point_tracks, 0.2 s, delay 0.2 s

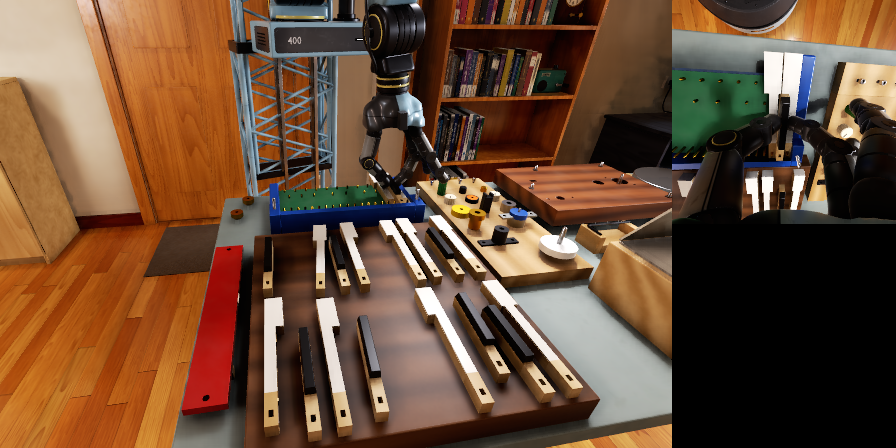R 119 -99 758, 7 85 52, 98 -16 12, 5, tips 0 -15 176, 30 94 176, 0 13 177, -30 103 173. Camera 337, 1 -86 -51
0: (391.4, 120.1, 0.695)
1: (385.2, 177.3, 0.756)
2: (396.6, 175.6, 0.759)
3: (0.000, -0.015, 0.176)
4: (0.030, 0.094, 0.176)
5: (0.000, 0.013, 0.177)
6: (-0.030, 0.103, 0.173)

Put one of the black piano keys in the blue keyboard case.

0: (391.5, 120.1, 0.695)
1: (384.8, 177.3, 0.756)
2: (397.3, 175.4, 0.759)
3: (0.000, -0.017, 0.176)
5: (0.000, 0.014, 0.177)
6: (-0.030, 0.104, 0.173)
